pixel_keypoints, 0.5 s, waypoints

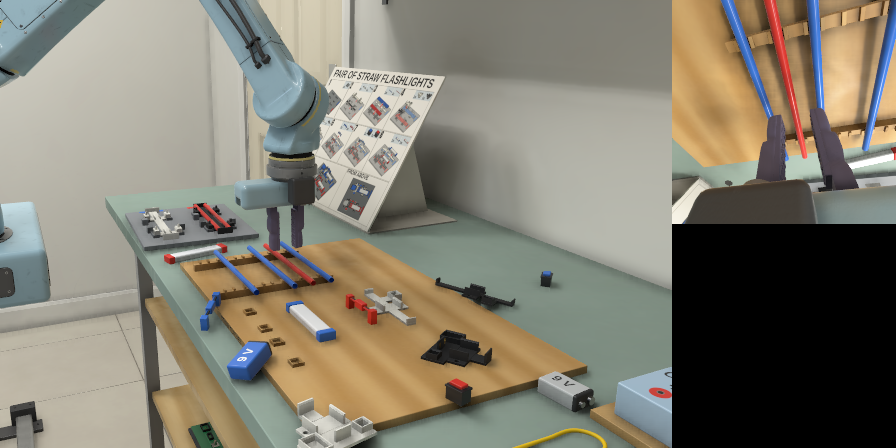R -61 21 952, 0 96 27, -90 11 -42, 22. Base. Camera 333, 0 -96 -27

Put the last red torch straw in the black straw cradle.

R452420503465542502442546504
